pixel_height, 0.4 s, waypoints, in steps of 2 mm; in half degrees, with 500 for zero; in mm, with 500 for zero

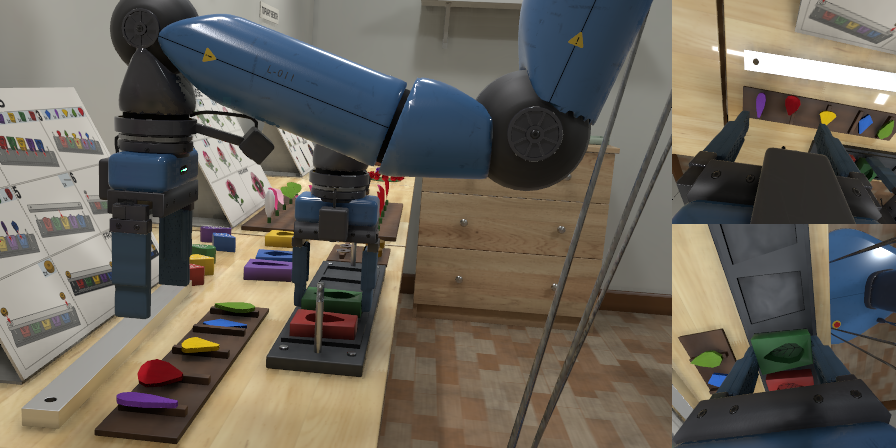R 10 257 872, 1 100 0, 99 -1 -12, 70. L -153 192 654, 0 100 0, 12 0 99, 94. Camera 1016, 1 19 98, 100 -5 0

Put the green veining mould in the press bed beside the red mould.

R331299378500501501494 L154286412
